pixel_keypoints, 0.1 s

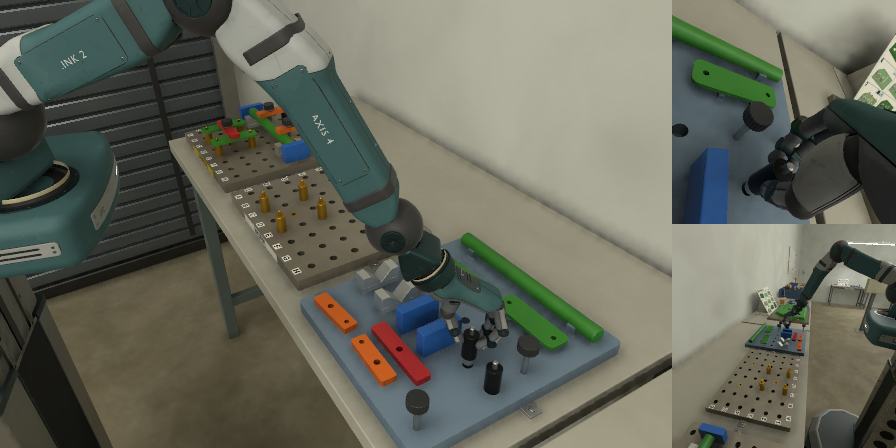R 202 171 810, 6 84 54, 99 2 -14, 15, tips 15 32 123, 24 63 125, 5 62 124. Base. Camera 1529, -6 -84 -54

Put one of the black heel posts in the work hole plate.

R641553482626649483640650485t501518494i498489496m500492497
